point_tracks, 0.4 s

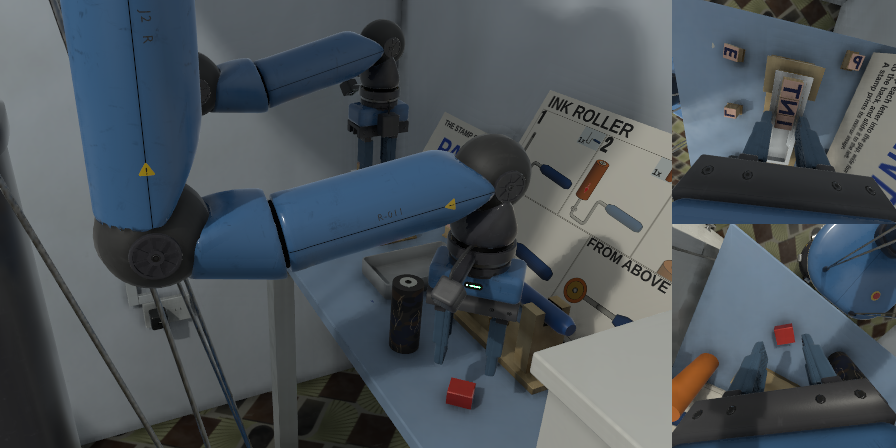R 148 148 709, -1 89 46, -94 -17 30, 46. L 72 -97 1120, -1 89 46, 91 -18 37, 32. Base. Camera 526, 1 -89 -46
0: (477.6, 262.7, 0.654)
1: (495.0, 360.4, 0.699)
2: (436.6, 346.9, 0.719)
10: (377.9, 104.0, 1.065)
11: (387.6, 167.0, 1.130)
12: (361.9, 171.3, 1.110)
base: (0.000, 0.000, 0.000)

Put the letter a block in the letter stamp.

0: (477.5, 262.8, 0.654)
1: (494.9, 360.5, 0.698)
2: (436.6, 347.0, 0.719)
10: (396.8, 92.3, 1.040)
11: (404.0, 155.5, 1.113)
12: (383.5, 164.3, 1.076)
